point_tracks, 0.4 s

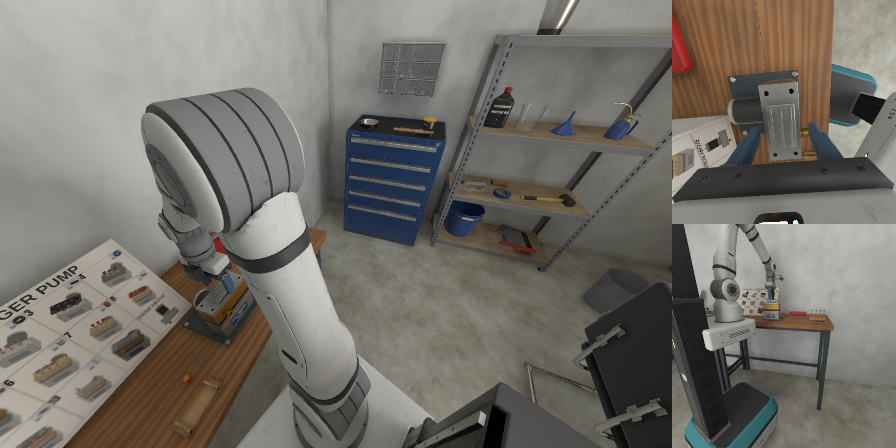R -323 168 616, 0 77 64, 94 22 -25, 68. Base. Head -51 40. Camera 1496, 0 -76 -64
0: (201.1, 254.6, 0.539)
1: (204.9, 279.5, 0.627)
2: (230.9, 288.8, 0.605)
base: (0.000, 0.000, 0.000)
head: (-0.886, 0.701)

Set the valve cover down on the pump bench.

0: (202.5, 257.6, 0.547)
1: (206.1, 281.9, 0.635)
2: (231.9, 290.9, 0.613)
